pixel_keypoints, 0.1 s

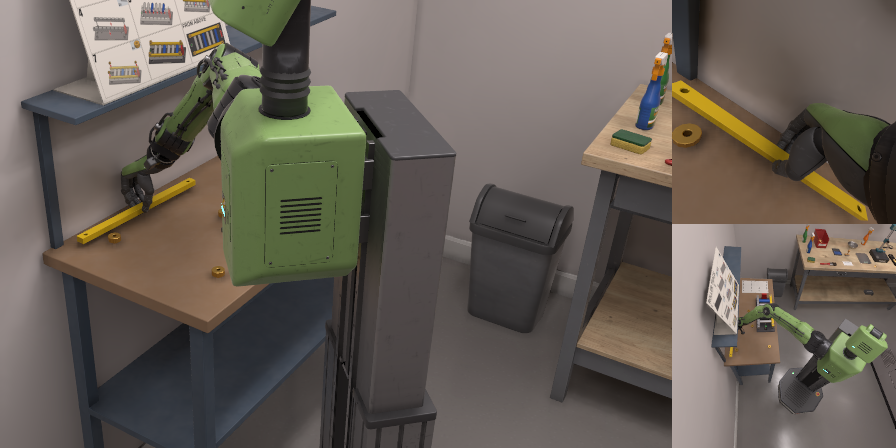R -457 -45 1955, -5 87 49, -86 -29 42, 16, tips 16 30 124, 22 61 125, 4 61 125, -13 60 121. Base. Camera 964, 5 -87 -49

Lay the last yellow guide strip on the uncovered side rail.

R300382492307455494300451491t500509498i500496499m500498499r500499500 B500500500
